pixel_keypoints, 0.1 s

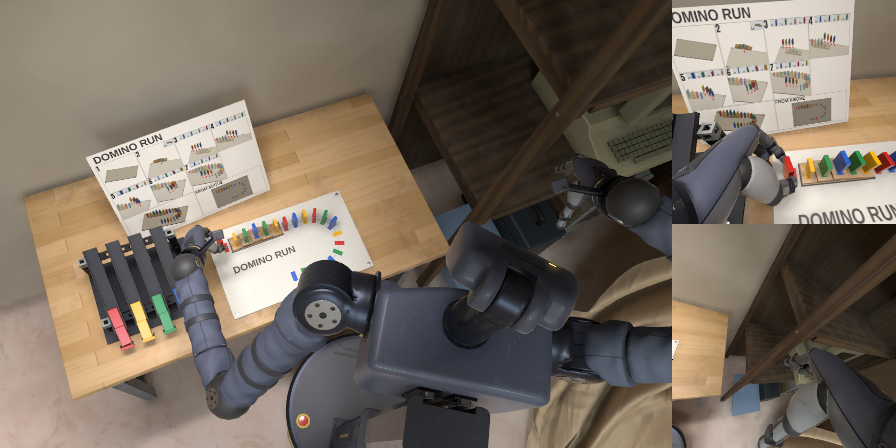R 430 -54 1028, -9 38 92, 19 -90 39, 96, tips 15 -12 123, 21 106 124, 4 106 125, -13 107 122, -28 104 102. L -316 49 1455, 40 15 90, 59 71 -38, 10, tips 15 -29 124, 15 -63 126, 6 -45 63, -10 -42 56, -22 -42 51. Base. Camera 1470, 9 -38 -92

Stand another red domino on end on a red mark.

R757411500t500500500 L354519524386529522384520518t501489497i502512496m500500500r500500500l500500500 B500500500
